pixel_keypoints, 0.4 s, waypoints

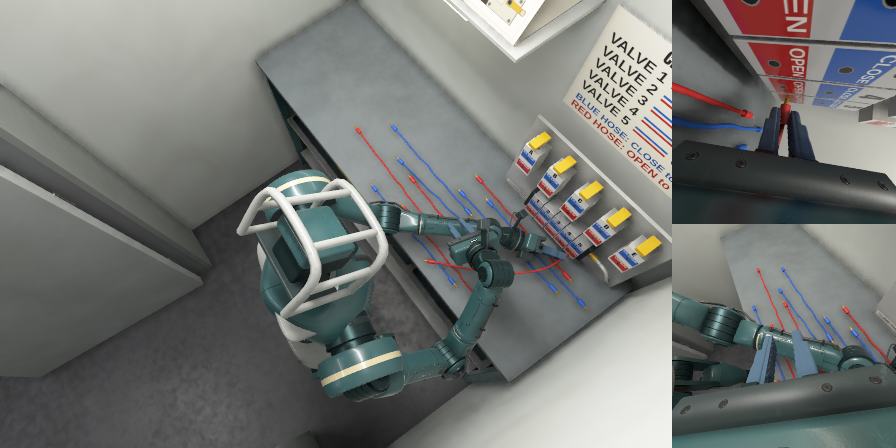R 314 5 1181, -19 -51 84, 94 -35 0, 22. L 637 91 1292, 94 34 -3, 1 -12 -99, 11. Base. Camera 1393, -12 -34 -93

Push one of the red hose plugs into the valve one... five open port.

R640540500611505500626497500 L685519502727540506724541498 B500500500
